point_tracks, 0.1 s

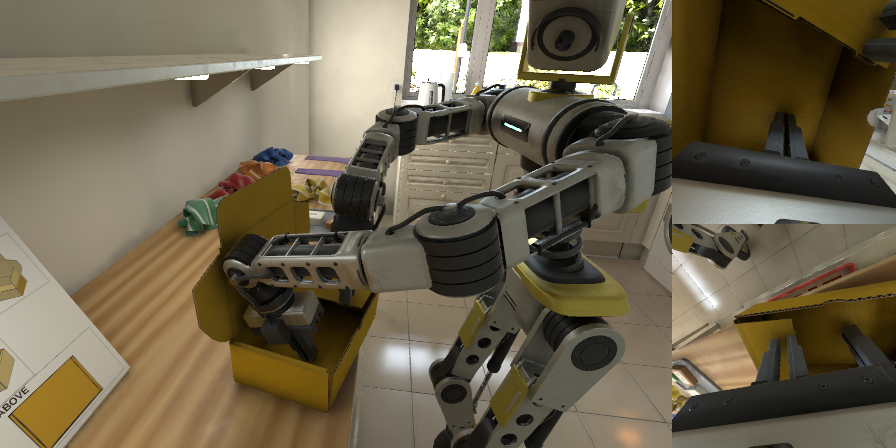R 21 123 718, -4 79 61, -35 57 -75, 12. L -47 216 675, 36 79 50, 90 -14 -41, 4. Base. Camera 487, 2 -92 -40
0: (350.8, 240.7, 0.645)
1: (349.3, 285.5, 0.730)
2: (343.5, 297.9, 0.707)
10: (276.2, 302.3, 0.614)
11: (313.2, 351.0, 0.670)
12: (300.7, 351.2, 0.680)
base: (0.000, 0.000, 0.000)

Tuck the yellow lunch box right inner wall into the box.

0: (349.8, 238.2, 0.649)
1: (350.4, 278.7, 0.742)
2: (342.0, 296.7, 0.709)
10: (277.7, 305.8, 0.619)
11: (315.8, 353.7, 0.673)
12: (301.8, 354.0, 0.685)
